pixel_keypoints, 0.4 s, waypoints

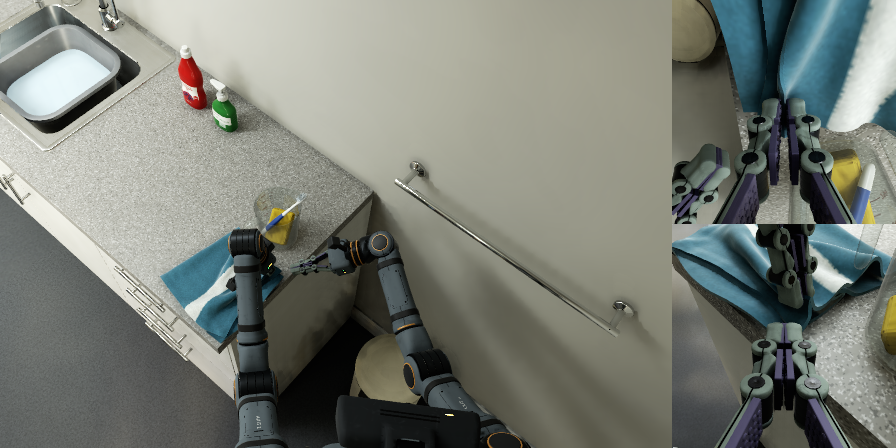R -97 114 1624, -94 26 24, -11 -86 50, 0. L -175 115 1627, 11 31 94, -80 -54 27, 3. Camera 1505, 5 -51 -86

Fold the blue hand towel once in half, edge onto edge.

R505548500462570500461560500 L423551502431567501436571503
